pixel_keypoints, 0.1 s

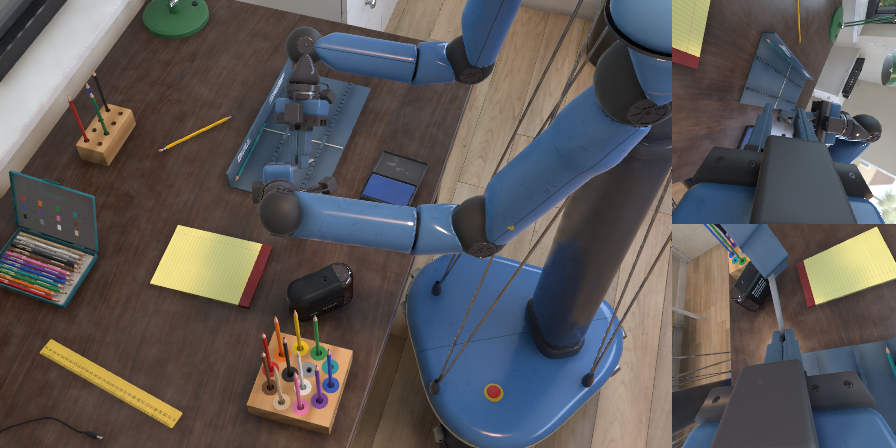R -72 -122 1550, -6 99 15, -92 -11 38, 6. L -112 -86 1472, -11 -30 95, -2 -95 -31, 32. Base. Camera 1357, -2 -58 -82

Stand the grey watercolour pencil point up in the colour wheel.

R466315500468407501458406499 L443455500439422503440438496 B500500500
